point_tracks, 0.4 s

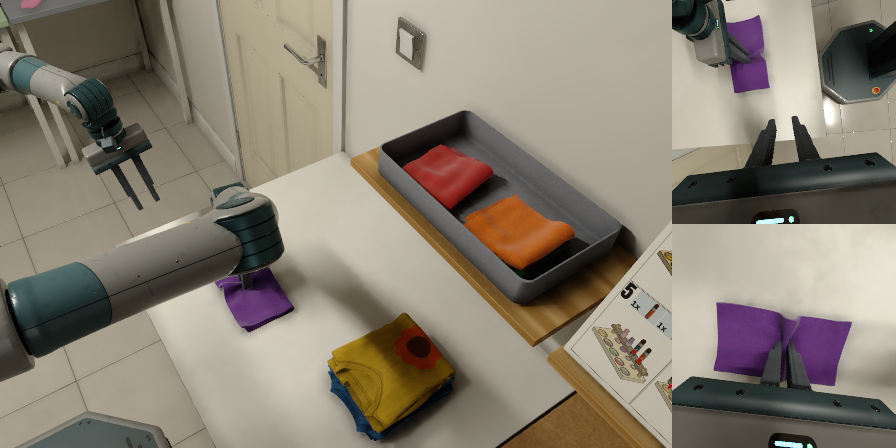R -212 133 1383, 0 69 73, -52 -62 59, 10. L -429 -56 1336, 23 73 64, -83 49 -26, 30. Base. Camera 1115, 0 -69 -73
0: (238.6, 246.1, 1.296)
1: (247.4, 284.1, 1.374)
2: (241.9, 275.6, 1.392)
10: (120.9, 155.4, 1.259)
11: (135.2, 203.5, 1.329)
12: (155.3, 193.0, 1.342)
base: (0.000, 0.000, 0.000)

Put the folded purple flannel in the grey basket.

0: (237.5, 237.5, 1.272)
1: (246.0, 276.1, 1.352)
2: (241.3, 268.9, 1.366)
10: (121.0, 155.4, 1.259)
11: (135.3, 203.5, 1.329)
12: (155.4, 193.0, 1.343)
